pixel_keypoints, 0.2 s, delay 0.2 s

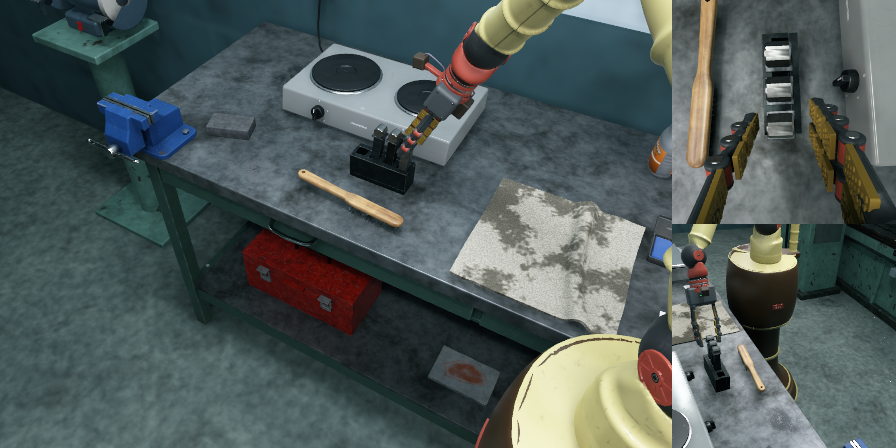R 158 -175 1156, -36 47 80, 51 -62 59, 51. Camera 850, 0 -69 -72

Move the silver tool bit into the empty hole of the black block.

R603319500567387502581362498
